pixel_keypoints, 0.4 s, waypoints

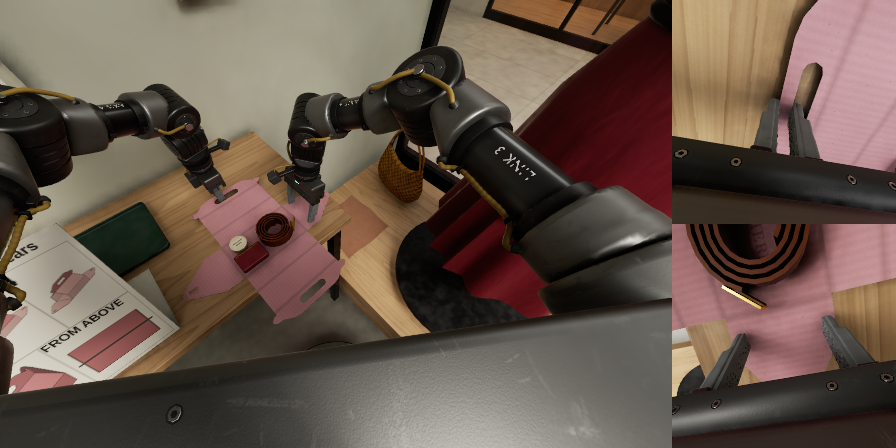R -101 -44 725, -19 67 72, -69 -61 39, 80. L -353 -88 754, -3 51 86, 69 63 -36, 12. Base. Camera 603, 0 -54 -84

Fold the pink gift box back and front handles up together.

R468426500476491501454461500 L367411437381450462377441451 B500500500
